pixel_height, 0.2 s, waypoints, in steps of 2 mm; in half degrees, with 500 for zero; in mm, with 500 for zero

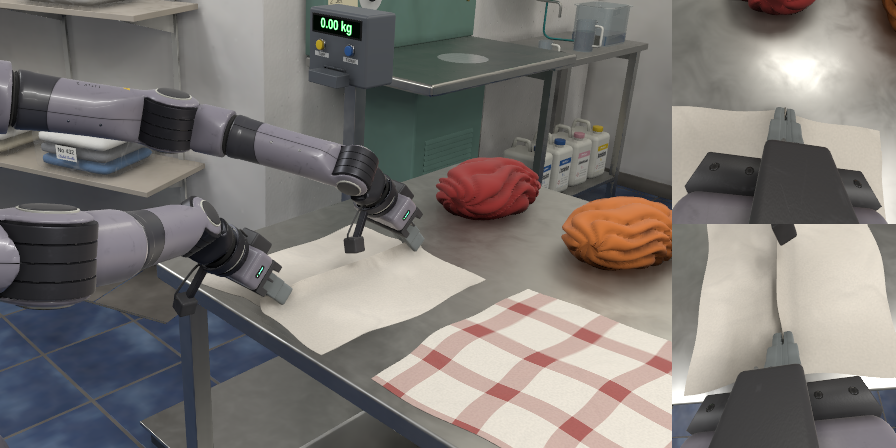R -70 534 992, 50 70 51, 72 -1 -69, 2. L 143 534 1186, 51 74 44, 66 0 -75, 2. Camera 1403, 1 39 92, 100 -2 0

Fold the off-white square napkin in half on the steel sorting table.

R279281443499500501501 L413230443499499502501
